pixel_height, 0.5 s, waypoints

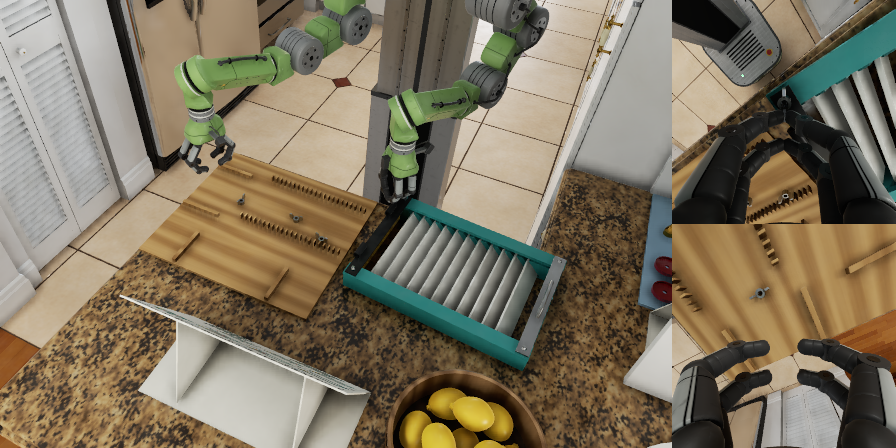R -287 940 1101, 0 100 0, -78 0 -63, 27, tips 18 -21 130, 18 22 131, -18 22 131, -18 -21 131. L 180 971 1041, 0 100 0, 43 0 -90, 0, tips 18 7 146, 18 -6 146, -18 -5 145, -18 6 145. Base. Camera 1053, 2 72 69, 100 -3 0

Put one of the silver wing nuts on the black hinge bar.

R209164114500500500499t500500501i500500500m500500500r500500499 L393192080500520500500t500486493i500519490m500517491r500483491 B500500500
